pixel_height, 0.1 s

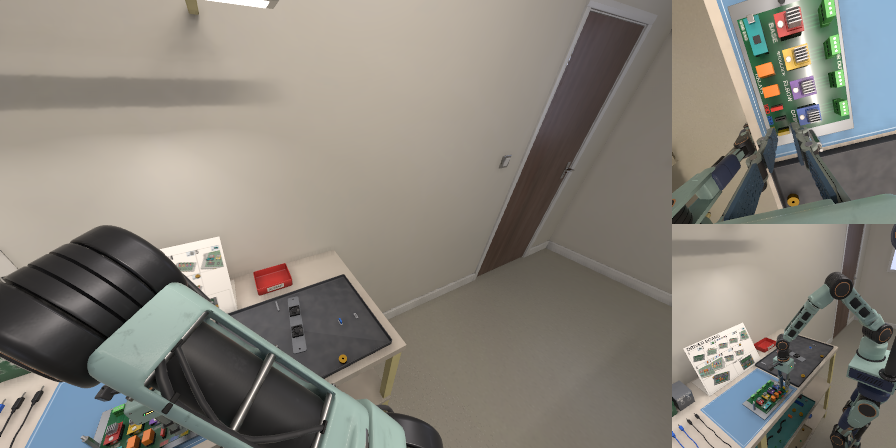R -382 688 232, 1 100 0, -43 1 90, 26. Base. Camera 741, 0 51 86, 100 0 0

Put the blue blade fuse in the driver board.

R178416060500500500507 B500500500
